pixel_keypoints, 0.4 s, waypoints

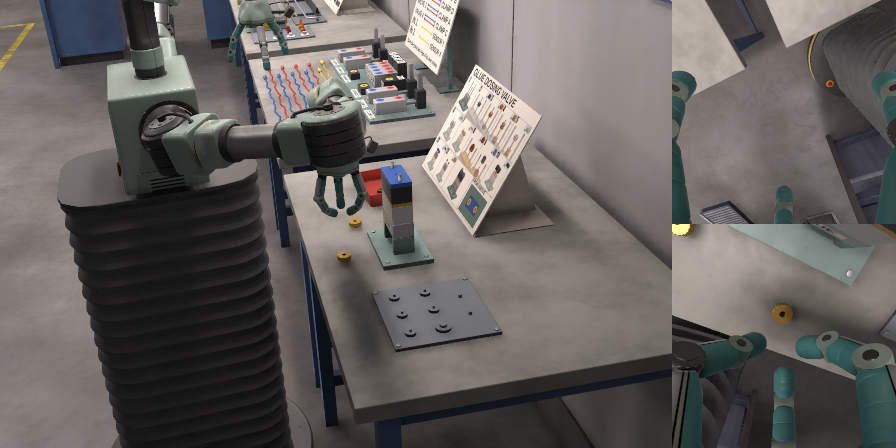R 12 -31 1689, 9 89 45, 6 45 -89, 26, tips 0 -25 144, 17 10 143, -16 10 143. L -192 -427 2057, 7 89 45, 25 42 -87, 142, tips 0 82 147, 71 -41 147, -71 -41 147. Base. Camera 864, -7 -89 -45

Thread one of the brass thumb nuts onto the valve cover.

R502438516500505519511523512t500495503i509506504m491506504 L419180500
